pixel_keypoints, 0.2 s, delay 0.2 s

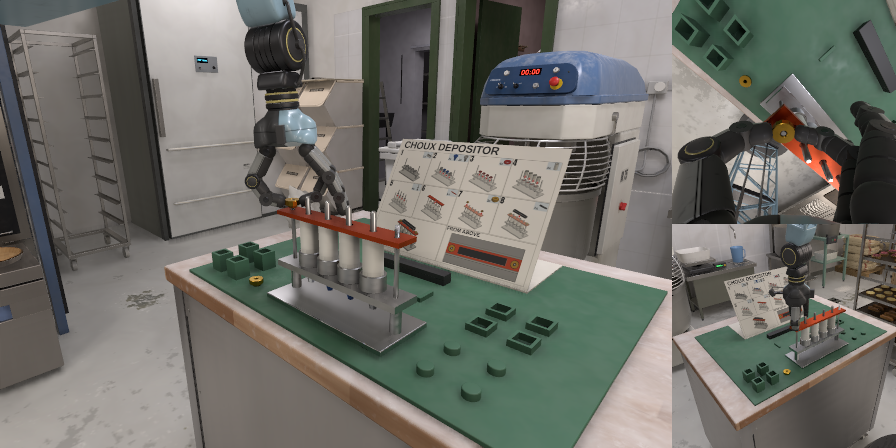R -81 -36 797, 7 96 28, 100 -6 -5, 24, tips 0 -25 157, 30 95 176, 0 22 160, -30 94 176. Camera 1277, -2 -96 -28

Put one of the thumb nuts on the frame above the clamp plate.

R450375502444471505470469496t500499500i500500500m500501500r500500500
